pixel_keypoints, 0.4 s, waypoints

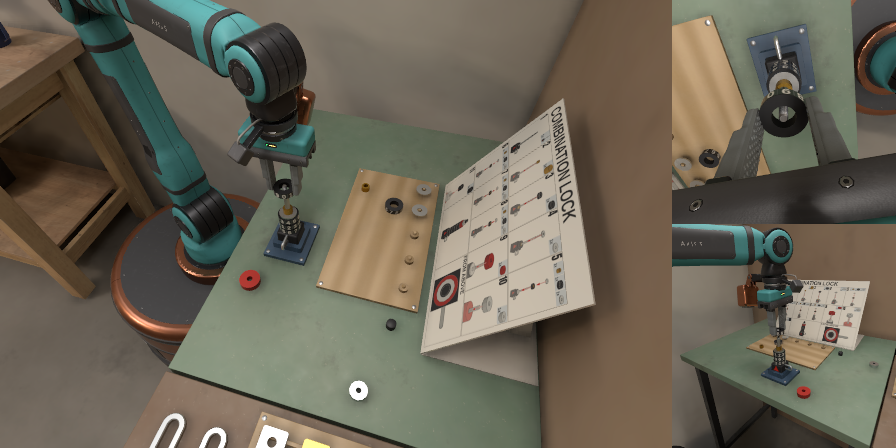R -92 -70 683, 0 63 77, -96 -22 18, 37. Camera 655, 0 -63 -78

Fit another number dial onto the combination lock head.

R443393562463471555438463553
